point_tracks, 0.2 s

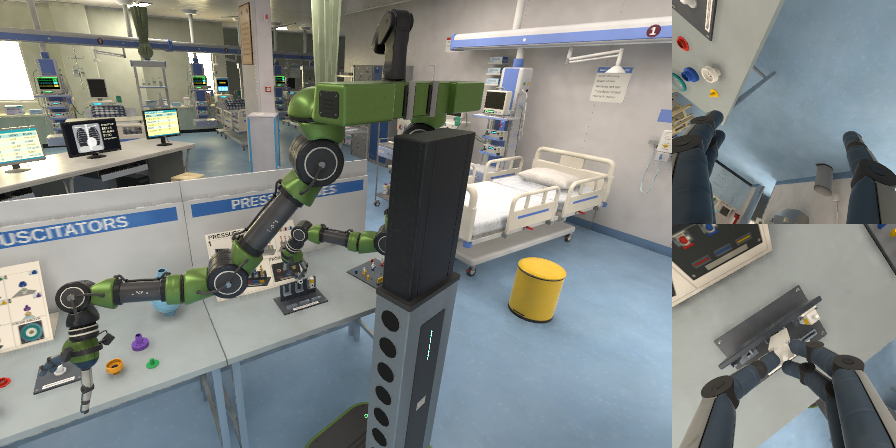R -162 221 1564, 18 80 57, 98 -18 -6, 4, tips 0 -12 144, 12 13 147, -12 4 144. L -660 400 888, -47 86 19, 82 50 -28, 126, tips 0 75 145, 12 -73 147, -12 -73 147. Base. Camera 1717, 2 -92 -39
0: (290.5, 253.2, 1.495)
1: (294.8, 274.7, 1.564)
2: (300.2, 273.7, 1.563)
3: (0.000, -0.012, 0.144)
4: (0.012, 0.013, 0.147)
5: (-0.012, 0.004, 0.144)
10: (81.7, 347.3, 0.865)
11: (83.9, 405.7, 0.868)
12: (47.6, 368.1, 0.909)
13: (0.000, 0.075, 0.145)
14: (0.012, -0.073, 0.147)
15: (-0.012, -0.073, 0.147)
base: (0.000, 0.000, 0.000)

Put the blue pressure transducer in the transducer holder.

0: (290.2, 253.0, 1.499)
1: (294.9, 274.4, 1.567)
2: (299.4, 273.6, 1.566)
3: (0.000, -0.006, 0.141)
4: (0.012, 0.001, 0.142)
5: (-0.012, 0.005, 0.144)
10: (81.8, 347.3, 0.865)
11: (84.0, 405.7, 0.867)
12: (47.7, 368.1, 0.909)
